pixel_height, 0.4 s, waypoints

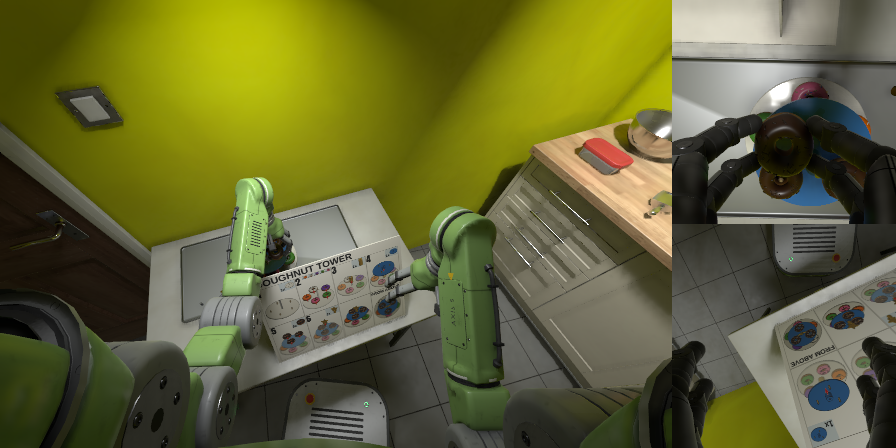R 199 601 227, 0 100 0, -100 0 8, 126, tips 18 -74 147, 18 74 147, -18 74 147, -18 -74 147. L -195 746 424, 4 100 -9, -94 1 -33, 35, tips 18 25 146, 18 -26 146, -18 -26 146, -18 26 146. Base. Camera 882, 0 81 58, 100 0 0

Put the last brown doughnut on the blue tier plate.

R419293281t500500500i500500500m500500500r500500500 L264255125499500500485t500498499i500502500m500504499r500497500 B500500500
